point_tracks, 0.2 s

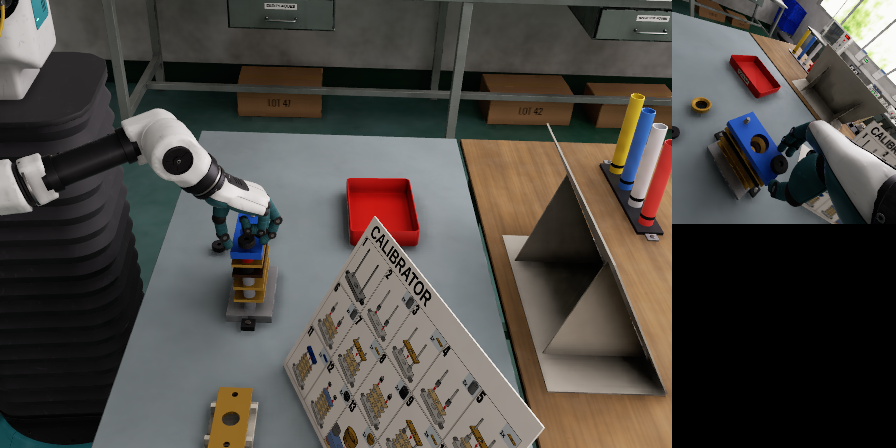R -150 23 1183, -3 81 58, 92 -21 34, 42, tips 15 18 125, 24 75 125, 6 76 125, -10 40 63, -21 39 58. Base. Camera 1683, 3 -81 -58
0: (240.5, 174.9, 1.113)
1: (225.8, 241.0, 1.173)
2: (261.9, 232.9, 1.194)
3: (0.015, 0.018, 0.125)
4: (0.024, 0.075, 0.125)
5: (0.006, 0.076, 0.125)
6: (-0.010, 0.040, 0.063)
7: (-0.021, 0.039, 0.058)
base: (0.000, 0.000, 0.000)

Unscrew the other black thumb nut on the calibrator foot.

0: (240.1, 175.0, 1.114)
1: (225.0, 237.2, 1.182)
2: (262.9, 236.1, 1.187)
4: (0.024, 0.076, 0.126)
5: (0.006, 0.075, 0.125)
6: (-0.010, 0.040, 0.065)
